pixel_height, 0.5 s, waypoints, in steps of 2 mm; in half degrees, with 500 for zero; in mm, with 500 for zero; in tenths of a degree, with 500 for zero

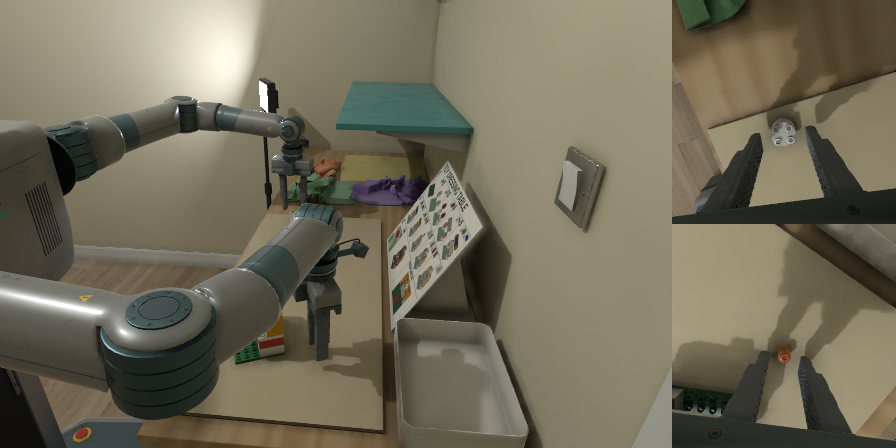R -26 565 622, 0 100 0, 32 0 -95, 36. L -129 550 1262, 0 100 0, 97 0 -25, 52. Base. Camera 1384, 1 44 90, 100 -2 0

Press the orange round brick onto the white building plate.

R317349404500500500464 L293206417500500500500 B500500500
